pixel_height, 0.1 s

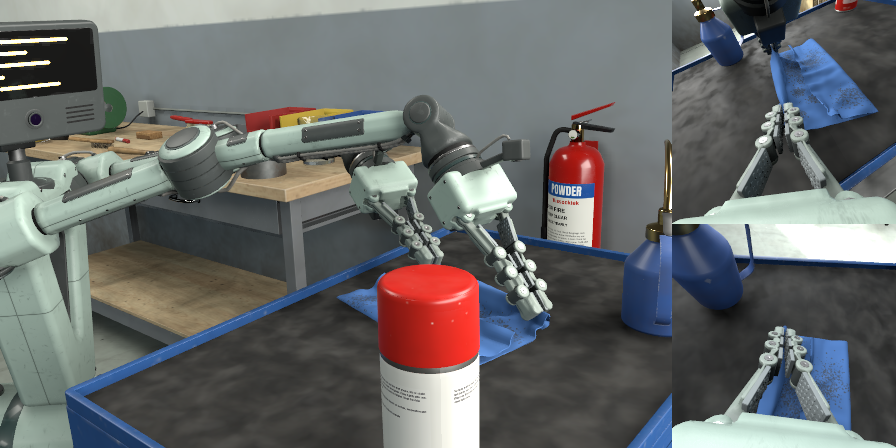R 195 296 698, 36 74 -56, -84 0 -54, 3. L 105 294 870, 36 51 -78, -90 0 -43, 3. Camera 331, -2 27 96, 100 6 0

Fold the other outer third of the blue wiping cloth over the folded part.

R527293045500500500497 L422247046500498500503
